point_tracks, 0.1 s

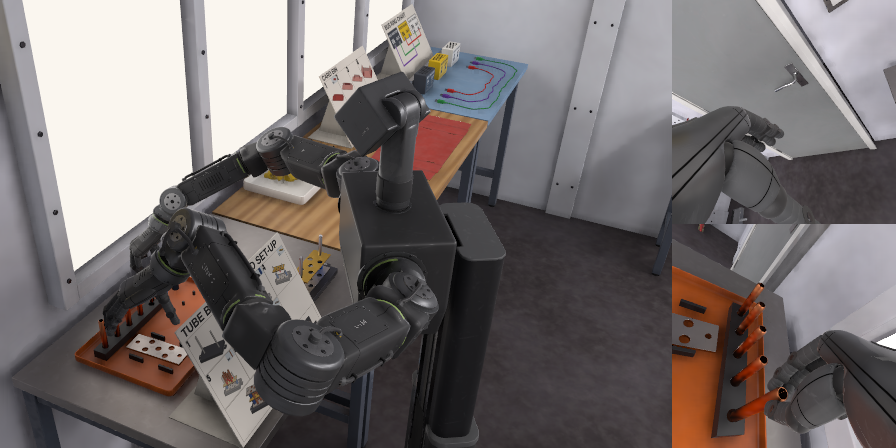R -481 121 1819, -4 85 53, -82 28 -50, 7, tips 13 27 104, 20 47 105, 6 47 105, -9 35 48, -18 35 44. L -316 160 1175, -4 85 53, 99 -3 12, 81, tips 13 10 103, 18 -89 104, 3 -90 105, -11 -90 102, -24 -88 86. Base. Camera 2071, 4 -85 -53
0: (141.4, 230.8, 1.755)
1: (151.3, 268.7, 1.826)
2: (141.3, 272.0, 1.812)
3: (0.013, 0.027, 0.104)
4: (0.020, 0.047, 0.105)
5: (0.006, 0.047, 0.105)
6: (-0.009, 0.035, 0.048)
7: (-0.018, 0.035, 0.044)
10: (135.1, 260.5, 1.111)
11: (174.3, 318.6, 1.181)
12: (111.7, 321.6, 1.169)
13: (0.013, 0.010, 0.103)
14: (0.018, -0.089, 0.104)
15: (0.003, -0.090, 0.105)
16: (-0.011, -0.090, 0.102)
17: (-0.024, -0.088, 0.086)
base: (0.000, 0.000, 0.000)

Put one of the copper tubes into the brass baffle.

0: (141.0, 229.4, 1.753)
1: (149.8, 267.8, 1.822)
2: (142.3, 270.2, 1.812)
3: (0.014, 0.036, 0.101)
4: (0.019, 0.041, 0.103)
5: (0.005, 0.043, 0.103)
6: (-0.009, 0.036, 0.048)
10: (135.3, 260.6, 1.111)
11: (174.3, 318.8, 1.181)
12: (111.7, 321.7, 1.168)
